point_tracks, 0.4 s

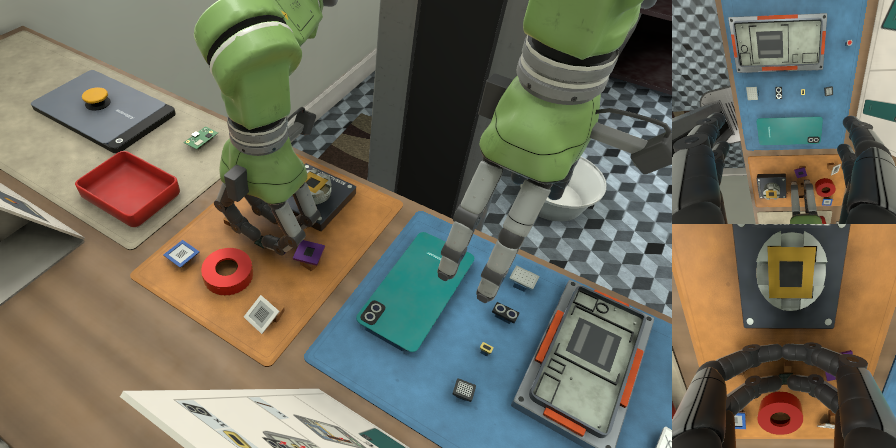R -80 13 656, -1 68 73, 85 39 -35, 0, tips 18 -7 130, 18 5 130, -18 11 130, -18 -10 130. L 155 0 482, -1 67 74, -60 59 -54, 126, tips 18 74 147, 18 -74 147, -18 -74 147, -18 74 147. Camera 497, 1 -68 -74
0: (261.3, 158.8, 0.568)
1: (263.7, 230.0, 0.660)
2: (276.7, 236.5, 0.653)
3: (0.018, -0.007, 0.130)
4: (0.018, 0.005, 0.130)
5: (-0.018, 0.011, 0.130)
6: (-0.018, -0.010, 0.130)
10: (544.9, 114.4, 0.394)
11: (467.7, 274.6, 0.443)
12: (536.9, 179.9, 0.522)
13: (0.018, 0.074, 0.147)
14: (0.018, -0.074, 0.147)
15: (-0.018, -0.074, 0.147)
16: (-0.018, 0.074, 0.147)

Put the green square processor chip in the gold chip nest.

0: (261.1, 146.2, 0.556)
1: (263.6, 220.5, 0.648)
2: (276.9, 227.0, 0.641)
3: (0.018, -0.006, 0.129)
4: (0.018, 0.003, 0.129)
5: (-0.018, 0.009, 0.129)
6: (-0.018, -0.008, 0.129)
10: (544.7, 114.3, 0.394)
11: (467.6, 274.5, 0.443)
12: (536.8, 179.8, 0.522)
